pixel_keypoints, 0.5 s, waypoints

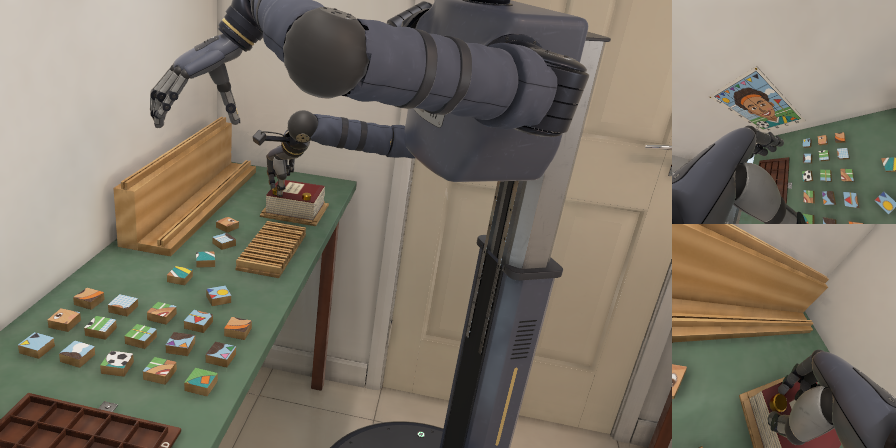R -153 -93 1615, -8 90 43, -46 -41 79, 14, tips 15 25 125, 16 65 126, 7 45 69, -10 41 62, -21 41 56. L -221 -171 1001, -8 90 42, 96 -4 26, 96, tips 15 12 123, 21 -106 124, 4 -106 125, -13 -107 122, -28 -104 102. Base. Camera 1470, 8 -90 -42

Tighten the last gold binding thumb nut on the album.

R442379500441447503438442496t490513499i510487498m500500500r500500500l500500499 B500500500
